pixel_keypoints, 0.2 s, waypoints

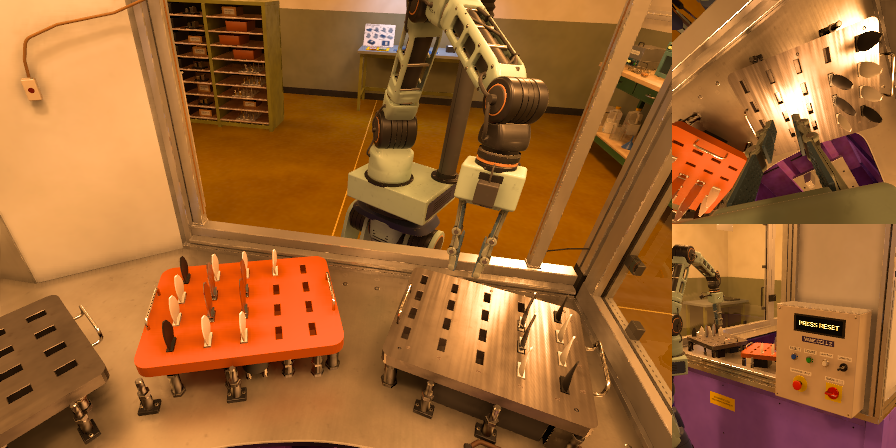R 237 68 678, -9 89 45, 89 28 -37, 30. Base. Camera 637, 3 -84 -54

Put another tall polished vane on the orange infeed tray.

R682469479646555481676568480 B500500500
